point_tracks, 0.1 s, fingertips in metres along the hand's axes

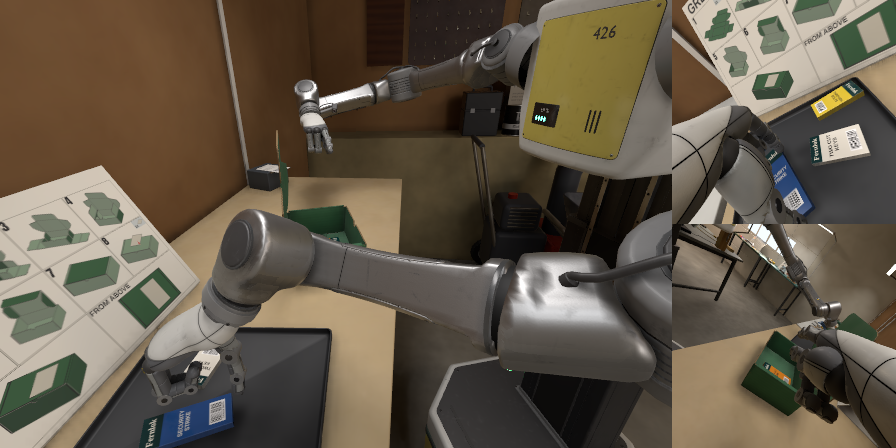R -41 -187 960, 9 98 20, 16 19 -97, 0, tips 30 105 101, 29 155 105, 5 37 83, -10 34 77. L -179 217 429, 3 91 42, 98 -10 15, 53, tips 11 -3 134, 17 -98 136, 6 -47 81, -11 -44 71. Camera 1263, -4 -90 -43
0: (317.1, 117.8, 0.936)
1: (320.9, 159.9, 0.970)
2: (321.6, 159.9, 0.950)
3 thumb: (0.030, 0.105, 0.101)
4 index: (0.029, 0.155, 0.105)
5 middle: (0.005, 0.037, 0.083)
6 ring: (-0.010, 0.034, 0.077)
10: (179.0, 315.4, 0.379)
11: (228.3, 382.2, 0.434)
12: (170.7, 391.6, 0.423)
13 thumb: (0.011, -0.003, 0.134)
14 index: (0.017, -0.098, 0.136)
15 middle: (0.006, -0.047, 0.081)
16 ring: (-0.011, -0.044, 0.071)

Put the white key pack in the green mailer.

0: (317.1, 117.7, 0.936)
1: (320.9, 159.9, 0.970)
2: (321.6, 159.9, 0.950)
4 index: (0.029, 0.154, 0.105)
10: (176.5, 304.3, 0.388)
11: (222.0, 372.5, 0.441)
12: (174.3, 376.8, 0.437)
13 thumb: (0.013, -0.012, 0.129)
14 index: (0.017, -0.094, 0.135)
15 middle: (0.006, -0.046, 0.081)
